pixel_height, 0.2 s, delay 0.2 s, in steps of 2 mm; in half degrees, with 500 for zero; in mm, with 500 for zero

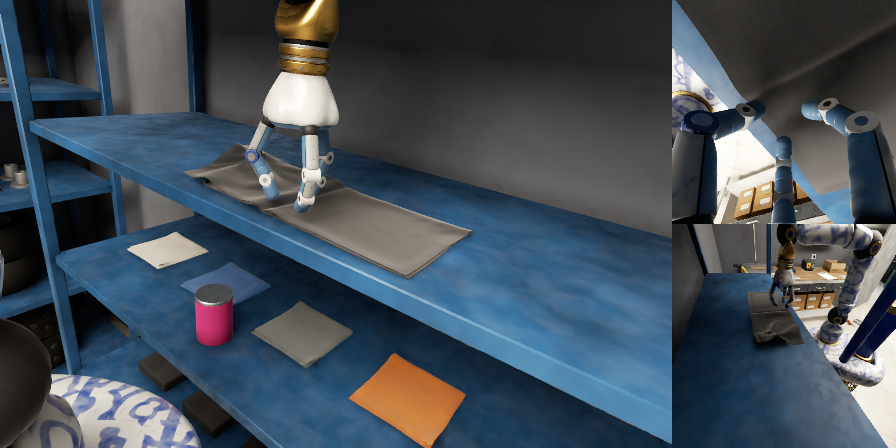R -37 173 501, -1 100 0, 99 1 -14, 41, tips 0 -29 146, 25 14 146, -25 14 147. Camera 1424, 4 39 92, 100 -10 0

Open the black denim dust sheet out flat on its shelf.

R293203619500500500501t500500500i500500500m500500500
